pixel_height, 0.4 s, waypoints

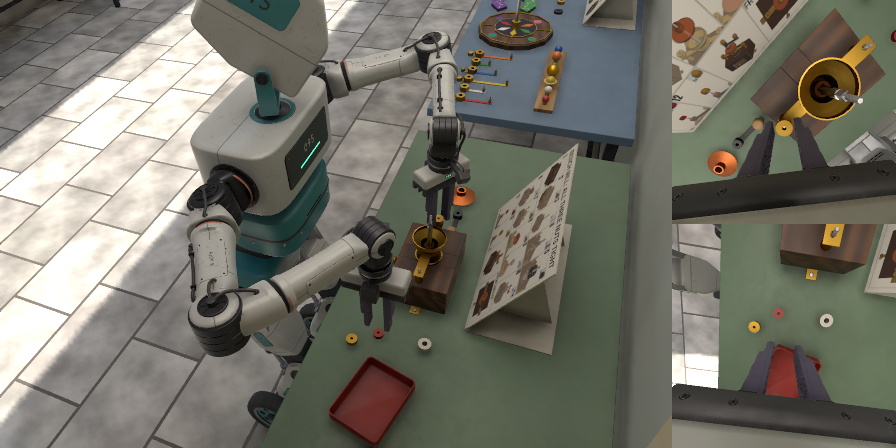R 7 965 668, 0 100 0, 92 0 -38, 32. L 172 961 960, 0 100 0, -86 0 -51, 32. Base. Camera 1093, -6 71 71, 100 8 0

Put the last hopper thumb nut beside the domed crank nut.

R377320128 L438217132500522500484 B500500500
